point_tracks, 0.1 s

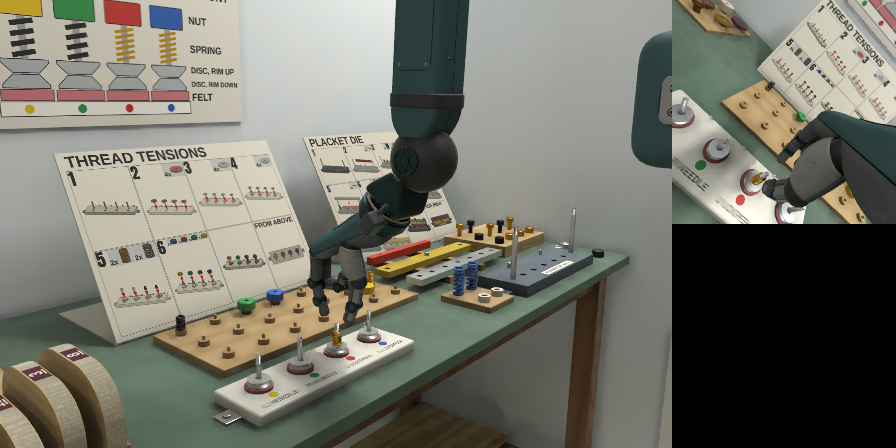R 1 113 786, -1 98 22, -76 -15 64, 15, tips 16 26 125, 16 68 126, 6 44 73. Camera 341, 0 -98 -20
0: (337.1, 219.6, 0.760)
1: (346.0, 312.2, 0.775)
2: (325.8, 305.7, 0.797)
3: (0.016, 0.026, 0.125)
4: (0.016, 0.068, 0.126)
5: (0.006, 0.044, 0.073)

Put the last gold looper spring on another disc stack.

0: (342.1, 203.5, 0.796)
1: (349.8, 292.6, 0.809)
2: (331.8, 286.7, 0.833)
3: (0.016, 0.025, 0.125)
4: (0.015, 0.068, 0.126)
5: (0.006, 0.043, 0.073)
